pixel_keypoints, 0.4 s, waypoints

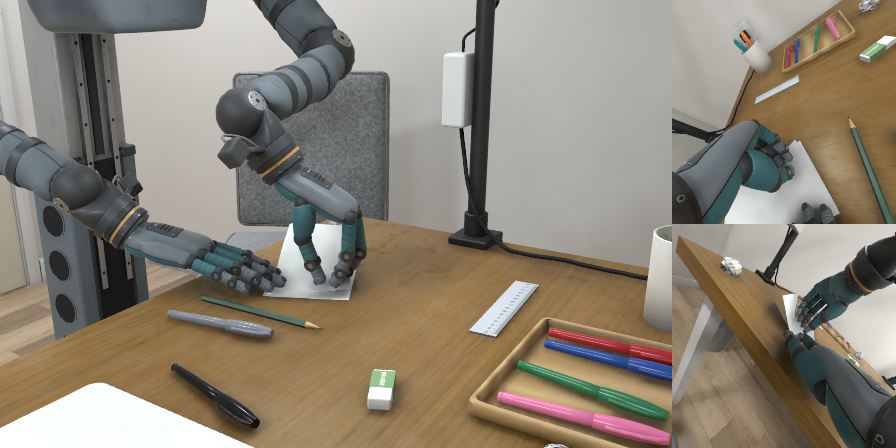R -165 109 928, 27 93 26, 95 -23 -20, 30, tips 55 104 74, 27 143 96, 4 154 102, -17 145 98, -40 123 86. L -10 62 881, 1 95 31, -99 -4 15, 4, tips 15 -37 124, 21 -56 125, 4 -56 125, -13 -57 121, -27 -59 110. Camera 1085, -2 -95 -30

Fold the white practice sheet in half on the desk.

R344501501359632501384626504t501500500m500488512r500500500 L491439502489579501504580502t500500500i500500500m500499500r500500500l500500500
